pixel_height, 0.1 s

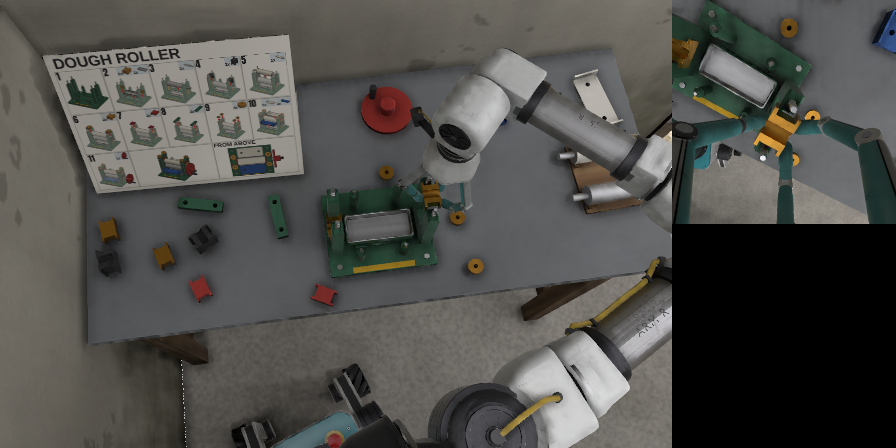R 171 1012 389, 0 100 1, 99 0 14, 26, tips 0 -27 201, 12 10 200, -13 10 200. Base. Camera 1179, 0 95 31, 100 0 0

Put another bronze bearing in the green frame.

R435196158501500501485t500521494i493488496m507488496 B500500500
